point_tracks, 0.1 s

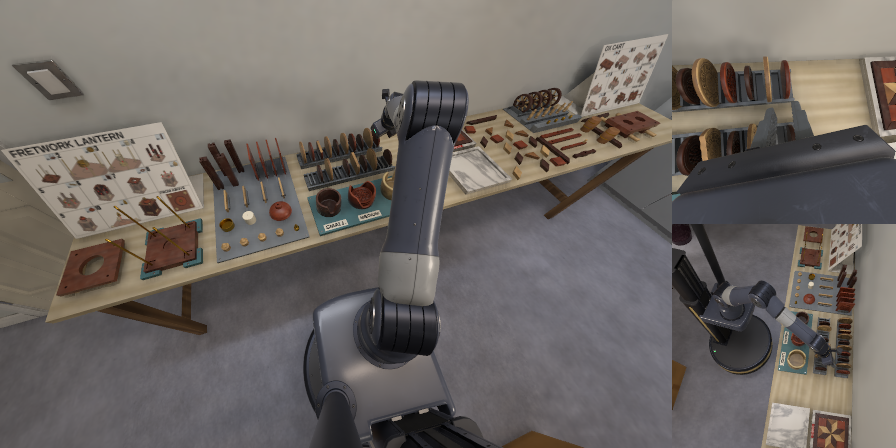R 181 -362 887, -3 -7 100, 86 -51 -1, 24. Base. Head -12 57. Camera 1486, 0 -54 -84
0: (388.9, 119.8, 0.768)
1: (376.0, 134.5, 0.888)
2: (385.6, 128.8, 0.887)
base: (0.000, 0.000, 0.000)
head: (-0.202, 1.001)

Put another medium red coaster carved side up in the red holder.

0: (391.7, 114.8, 0.788)
1: (376.8, 130.2, 0.906)
2: (386.5, 126.2, 0.909)
